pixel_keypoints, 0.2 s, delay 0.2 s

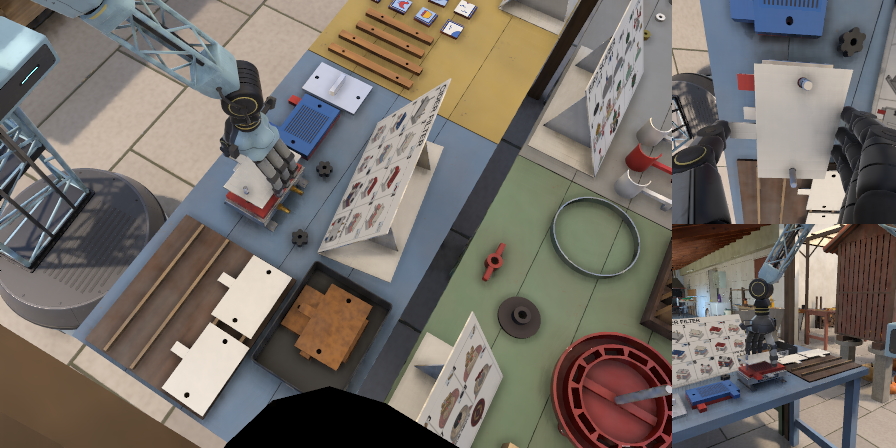R -190 -139 1273, -2 43 90, 86 47 -20, 142, tips 0 -84 177, 30 82 179, 0 81 179, -30 81 179. Base. Camera 1222, 3 -41 -91

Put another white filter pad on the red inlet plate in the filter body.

R415382528398403525447442526t500509502i500495501m500494502r500495502 B500500500
